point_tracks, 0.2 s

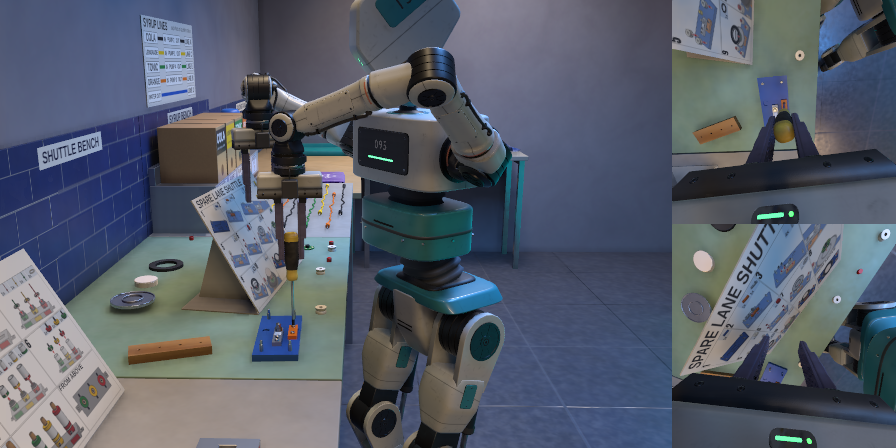R -180 -67 1571, 1 97 24, 96 -7 27, 54. L -92 59 1329, 1 97 24, 100 -2 7, 29. Base. Camera 565, -1 -97 -24
0: (259.2, 146.1, 1.543)
1: (245.7, 196.3, 1.561)
2: (275.9, 194.4, 1.582)
10: (289.0, 194.5, 1.300)
11: (302.3, 251.4, 1.330)
12: (278.6, 252.0, 1.327)
base: (0.000, 0.000, 0.000)

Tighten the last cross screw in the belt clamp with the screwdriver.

0: (259.0, 146.0, 1.543)
1: (245.6, 196.3, 1.561)
2: (275.8, 194.4, 1.581)
10: (289.8, 196.0, 1.300)
11: (295.5, 253.6, 1.325)
12: (286.9, 252.5, 1.333)
